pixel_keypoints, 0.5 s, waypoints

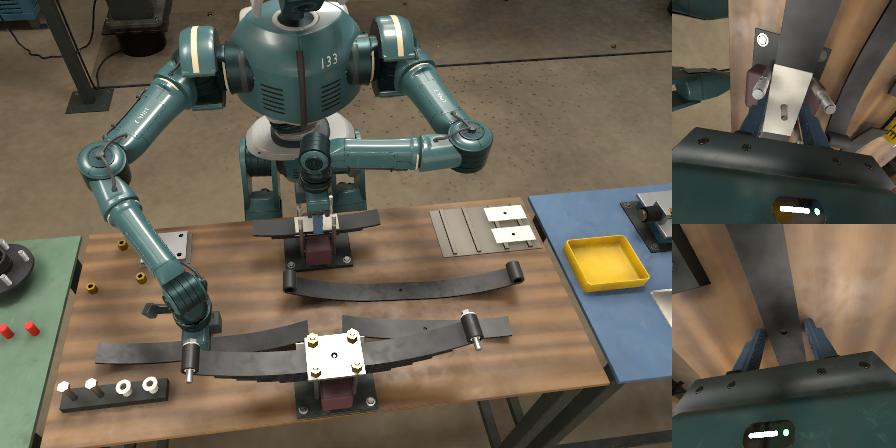R -271 257 1071, -1 64 77, -12 -77 63, 55. L -44 -9 1169, -2 64 77, 13 76 -63, 44. Base. Camera 1004, 1 -64 -77

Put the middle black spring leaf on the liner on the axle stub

R359640503370709501371656505 L479426481481503479478464486 B500500500
